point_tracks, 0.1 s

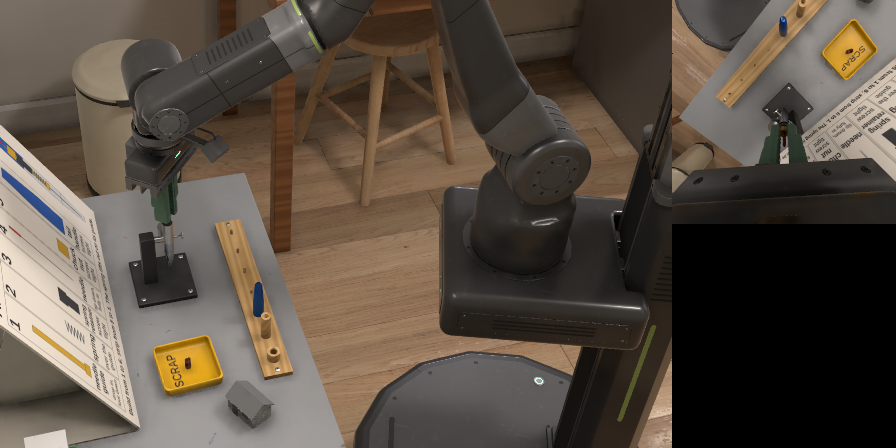R -234 -20 1538, -4 73 69, -38 62 -68, 9. Camera 1991, 5 -73 -69
0: (159.2, 140.5, 1.456)
1: (170.0, 202.0, 1.548)
2: (159.6, 215.0, 1.528)

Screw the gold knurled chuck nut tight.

0: (159.0, 140.4, 1.456)
1: (170.0, 204.9, 1.543)
2: (159.4, 212.1, 1.532)
